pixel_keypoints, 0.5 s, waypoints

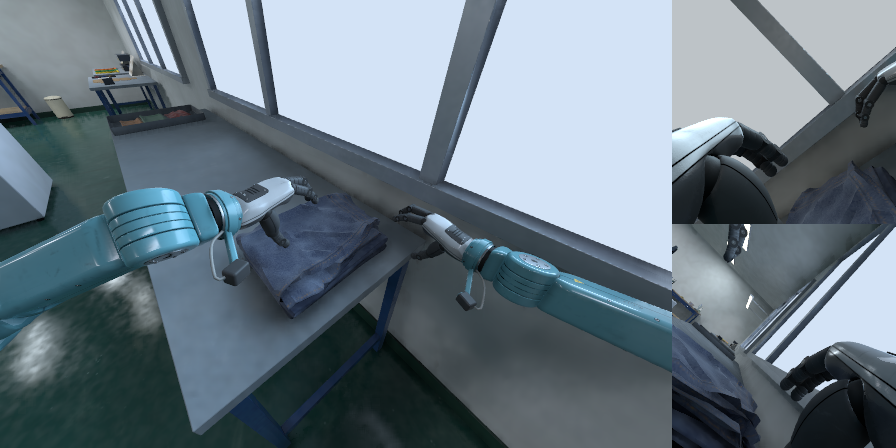R 169 30 529, -42 16 89, -41 -91 -3, 83, tips 15 -2 125, 21 96 126, 4 95 126. L -72 -9 424, 31 37 88, -48 85 -19, 83, tips 15 3 124, 21 -96 126, 4 -96 125. Base. Head 0 40. Camera 490, 0 -77 -64

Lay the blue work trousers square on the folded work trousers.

R587482591560523571546475586t500505499i500493500m500493500 L424444501446529499476456502t500500500i500500500m500500500 B500500500
